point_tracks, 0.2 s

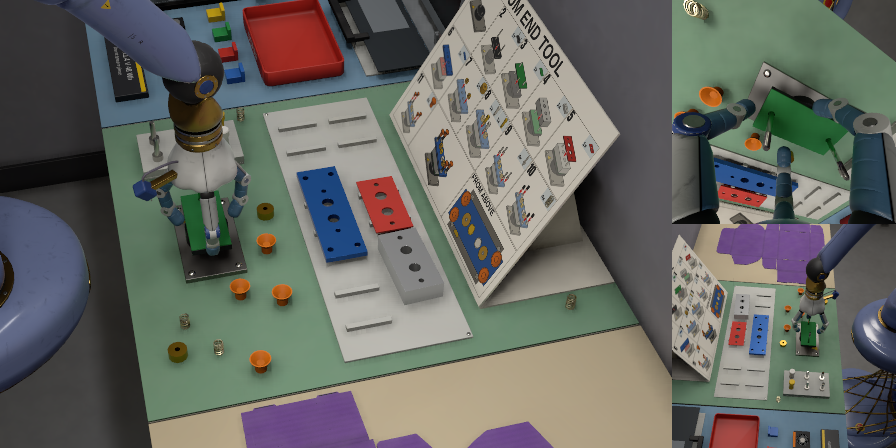R -172 -1 1507, -1 72 70, -22 -68 70, 70, tips 0 -43 146, 37 22 146, -38 22 147. Base. Camera 1092, 0 -73 -69
0: (200.1, 154.7, 1.424)
1: (211.8, 245.9, 1.476)
2: (202.5, 200.2, 1.539)
3: (0.000, -0.043, 0.146)
4: (0.037, 0.022, 0.146)
5: (-0.038, 0.022, 0.147)
base: (0.000, 0.000, 0.000)

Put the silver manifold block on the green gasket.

0: (205.5, 142.0, 1.406)
1: (213.8, 237.9, 1.454)
2: (211.0, 185.9, 1.526)
3: (0.000, -0.050, 0.147)
4: (0.043, 0.025, 0.147)
5: (-0.044, 0.025, 0.147)
